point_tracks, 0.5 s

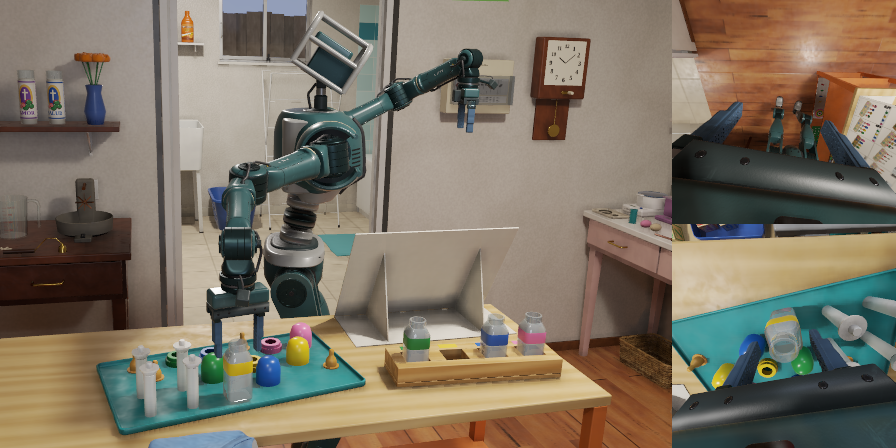R -190 238 1367, -3 97 25, -89 8 -44, 68. L 407 -308 2232, -3 97 25, 6 25 -97, 110. Base. Camera 689, 3 -97 -25
0: (237.0, 287.6, 1.337)
1: (258.5, 342.5, 1.387)
2: (215.0, 349.9, 1.348)
10: (467.0, 87.0, 2.202)
11: (468.9, 128.0, 2.169)
12: (459.2, 123.2, 2.295)
base: (0.000, 0.000, 0.000)

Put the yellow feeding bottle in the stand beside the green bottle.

0: (237.6, 300.9, 1.343)
1: (258.9, 355.1, 1.393)
2: (215.6, 362.7, 1.354)
10: (467.0, 87.0, 2.202)
11: (468.9, 128.0, 2.169)
12: (459.3, 123.2, 2.295)
